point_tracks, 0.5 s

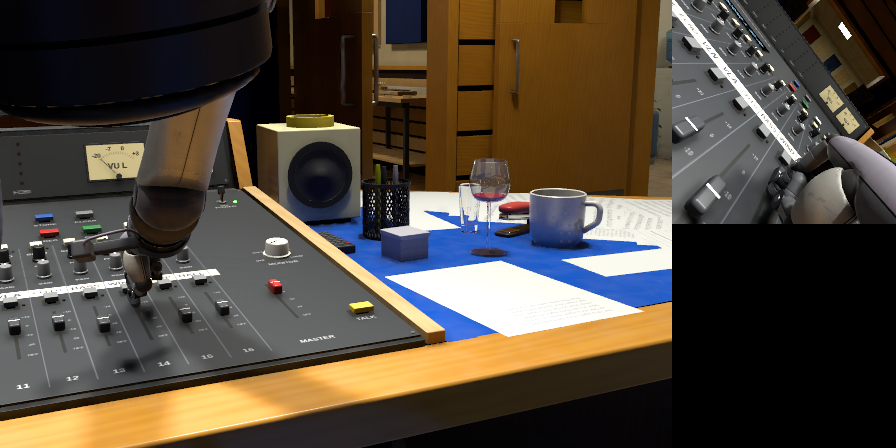R -229 87 932, -10 89 44, -40 -44 80, 0, tips 18 37 68, 14 42 105, 5 36 62, -9 34 55. Camera 1092, -1 -98 -20
0: (135.7, 204.5, 0.879)
1: (138.1, 303.1, 0.924)
2: (134.6, 294.1, 0.940)
3: (0.018, 0.037, 0.068)
4: (0.014, 0.042, 0.105)
5: (0.005, 0.036, 0.062)
6: (-0.009, 0.034, 0.055)

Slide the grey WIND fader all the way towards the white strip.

0: (134.3, 203.6, 0.885)
1: (136.8, 301.4, 0.930)
2: (133.3, 292.5, 0.946)
3: (0.018, 0.038, 0.068)
5: (0.005, 0.036, 0.063)
